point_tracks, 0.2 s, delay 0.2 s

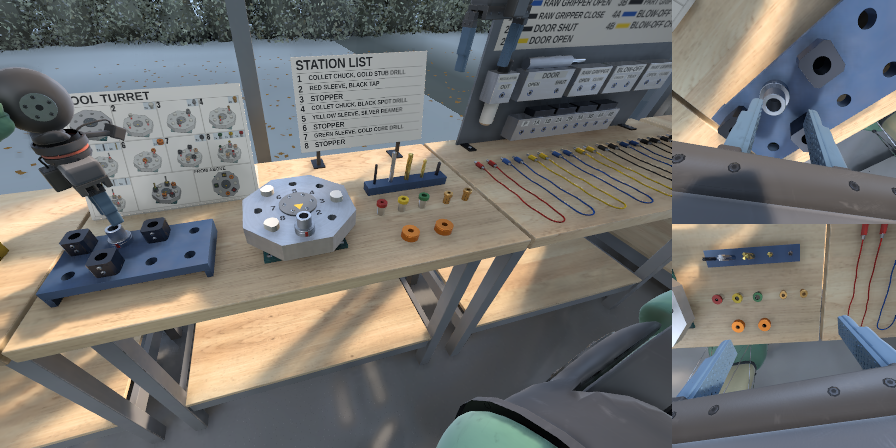R 305 -335 570, 0 76 65, 91 -27 32, 110. L -444 -22 539, 0 76 65, 79 40 -47, 46. Base. Camera 459, 0 -76 -65
0: (506.0, -15.5, 0.491)
1: (458.1, 63.9, 0.549)
2: (504.8, 58.7, 0.590)
10: (69.5, 155.7, 0.461)
11: (115.0, 218.6, 0.524)
12: (101.6, 205.7, 0.555)
base: (0.000, 0.000, 0.000)

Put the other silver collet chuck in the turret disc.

0: (506.0, -15.1, 0.492)
1: (458.3, 64.2, 0.550)
2: (504.9, 59.0, 0.591)
10: (66.4, 161.1, 0.468)
11: (110.5, 222.9, 0.530)
12: (98.6, 209.2, 0.562)
